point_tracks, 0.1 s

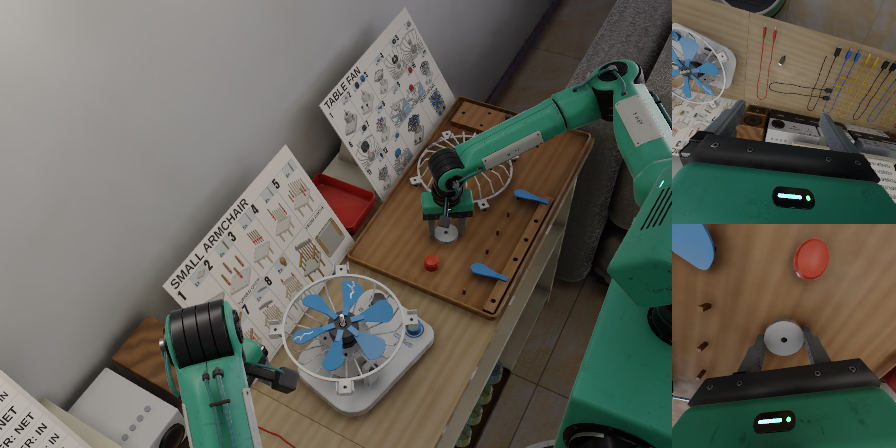R 258 19 1655, 10 64 76, -99 7 7, 54. L -130 260 970, 11 64 76, -47 71 -52, 110. Base. Camera 1322, -10 -64 -76
0: (446.1, 196.7, 1.564)
1: (461.2, 229.8, 1.653)
2: (429.2, 232.1, 1.658)
10: (220.3, 370.7, 0.878)
11: (213.6, 454.2, 0.936)
12: (265.2, 373.7, 1.004)
base: (0.000, 0.000, 0.000)

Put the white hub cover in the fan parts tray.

0: (446.2, 196.7, 1.564)
1: (464.7, 229.5, 1.652)
2: (425.8, 232.3, 1.658)
10: (220.4, 370.8, 0.878)
11: (213.7, 454.2, 0.935)
12: (265.3, 373.7, 1.004)
